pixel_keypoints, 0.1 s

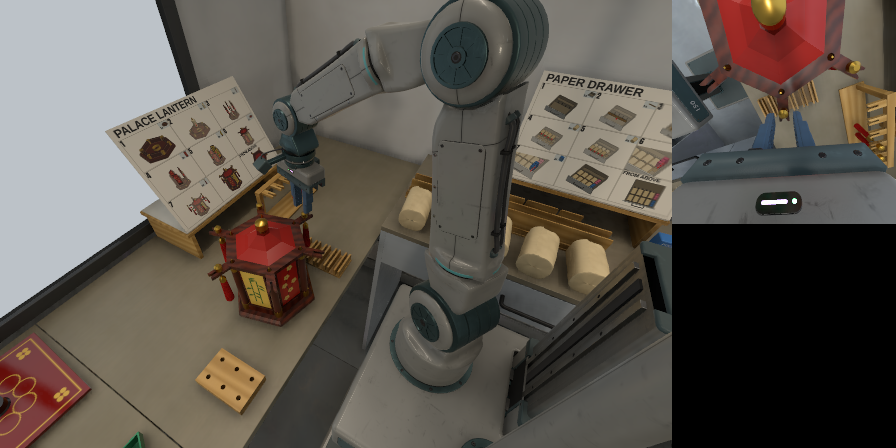R -79 -47 742, -2 72 69, -70 -50 50, 25. Base. Camera 1525, 1 -72 -70

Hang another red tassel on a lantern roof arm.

R463403505472474504460461505 B500500500
